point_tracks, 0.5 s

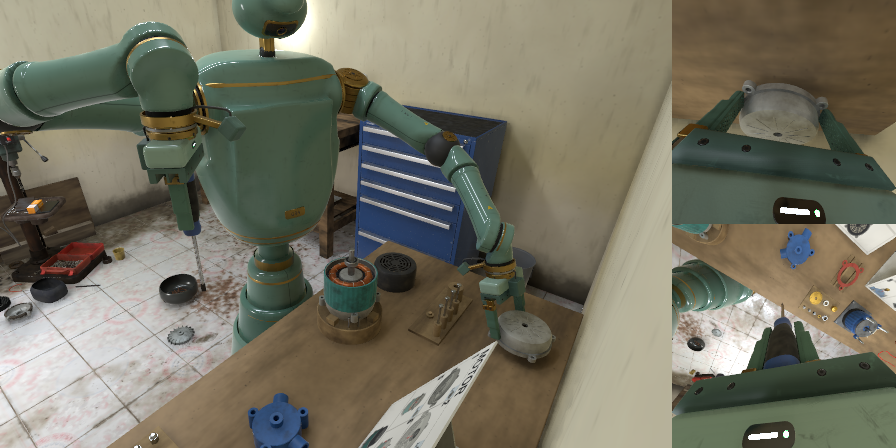R -217 -12 579, -1 88 47, 10 47 -88, 29. L 402 229 917, 23 96 19, 76 -29 58, 105. Base. Camera 676, 1 -88 -47
0: (172.4, 134.1, 0.523)
1: (191.3, 207.5, 0.601)
2: (183.6, 222.4, 0.558)
10: (499.7, 273.3, 0.894)
11: (520.4, 310.0, 0.953)
12: (493.2, 333.5, 0.880)
base: (0.000, 0.000, 0.000)

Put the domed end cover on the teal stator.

0: (172.0, 133.7, 0.523)
1: (190.2, 208.5, 0.597)
2: (184.1, 220.4, 0.562)
10: (501.3, 231.6, 0.847)
11: (521.1, 274.5, 0.900)
12: (497.2, 292.6, 0.839)
